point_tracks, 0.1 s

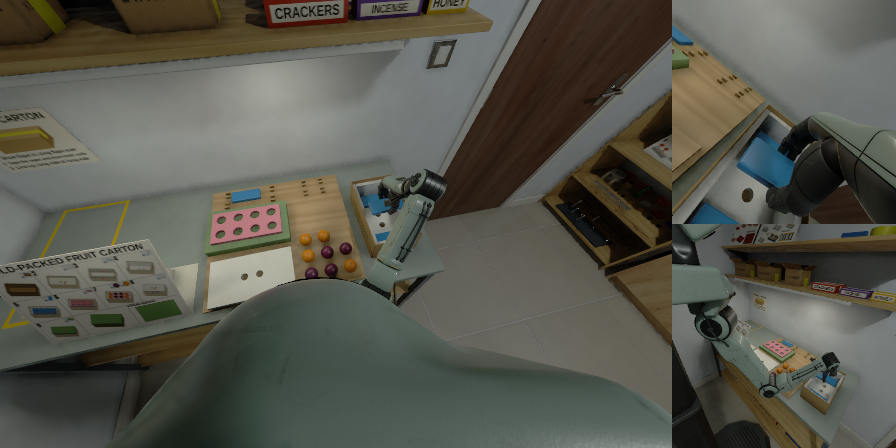R 194 -77 840, 1 52 85, -24 -83 51, 52, tips 20 21 149, 31 92 150, 9 92 149, -13 50 70. Base. Head -12 57. Camera 812, 0 -54 -84
0: (393.4, 180.5, 0.738)
1: (390.1, 210.1, 0.822)
2: (383.3, 195.0, 0.859)
3: (0.020, 0.021, 0.149)
4: (0.031, 0.092, 0.150)
5: (0.009, 0.092, 0.149)
6: (-0.013, 0.050, 0.070)
base: (0.000, 0.000, 0.000)
head: (-0.203, 1.000)

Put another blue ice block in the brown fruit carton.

0: (392.9, 181.7, 0.741)
1: (388.8, 209.3, 0.829)
2: (383.5, 197.6, 0.858)
3: (0.021, 0.032, 0.147)
4: (0.030, 0.088, 0.149)
5: (0.008, 0.086, 0.149)
6: (-0.013, 0.051, 0.069)
head: (-0.205, 0.999)
